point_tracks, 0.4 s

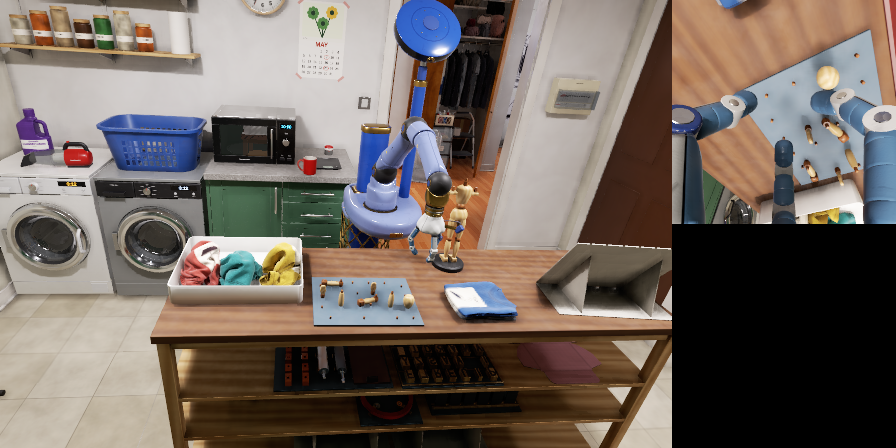R 303 99 1365, -7 89 45, -78 23 -58, 51, tips 0 -34 147, 29 17 146, -29 16 146. Base. Camera 860, 7 -90 -44
0: (430.9, 220.6, 1.311)
1: (431.2, 249.6, 1.386)
2: (417.6, 255.2, 1.345)
3: (0.000, -0.034, 0.147)
4: (0.029, 0.017, 0.146)
5: (-0.029, 0.016, 0.146)
base: (0.000, 0.000, 0.000)

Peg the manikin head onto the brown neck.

0: (419.7, 246.2, 1.298)
1: (421.6, 274.9, 1.368)
2: (405.9, 280.3, 1.332)
3: (0.000, -0.033, 0.146)
5: (-0.029, 0.017, 0.146)
